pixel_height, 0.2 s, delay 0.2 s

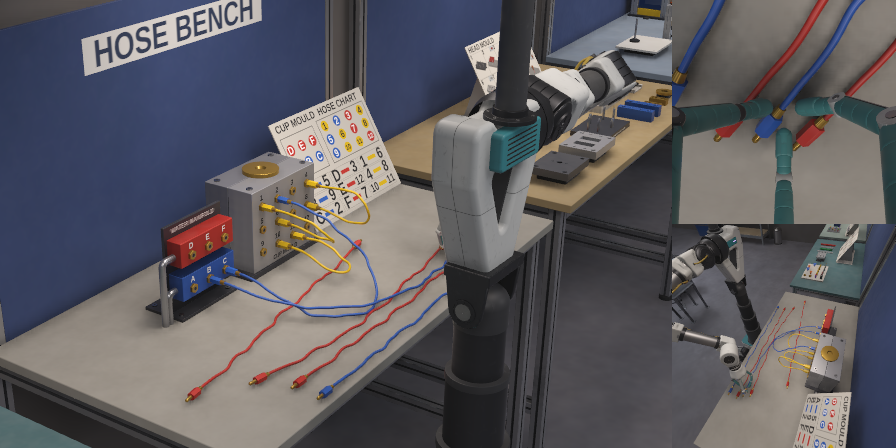R 302 1141 2462, -1 96 28, -91 -13 40, 22, tips 0 -18 198, 16 9 198, -15 8 198. Base. Camera 1159, 0 40 92, 100 0 0

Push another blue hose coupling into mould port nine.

R455247012500500500513t500494502i504502502m493504502 B500500500
